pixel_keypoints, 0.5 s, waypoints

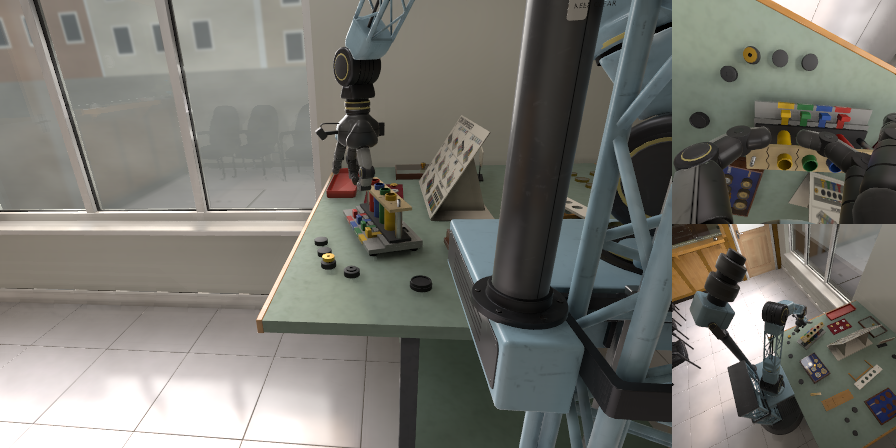R 58 -97 947, 4 92 39, -23 -37 90, 30, tips 0 -28 158, 30 125 157, 0 25 161, -30 125 157. Base. Camera 441, -5 -93 -38

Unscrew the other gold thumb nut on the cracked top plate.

R524353554521427550528418552t500499500i500500500m500500500r500499500
